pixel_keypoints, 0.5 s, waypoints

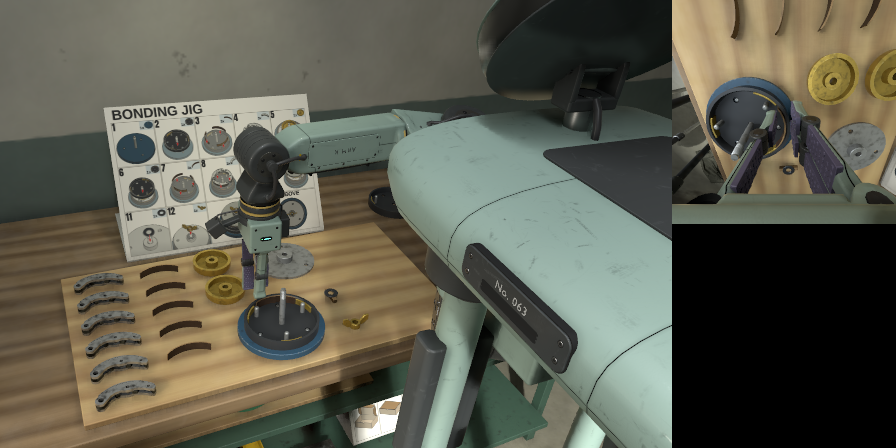R -135 103 1053, -9 84 53, -36 -52 77, 17. Base. Camera 726, 8 -85 -52

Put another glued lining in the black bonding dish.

R361547426366648431360630428 B500500500
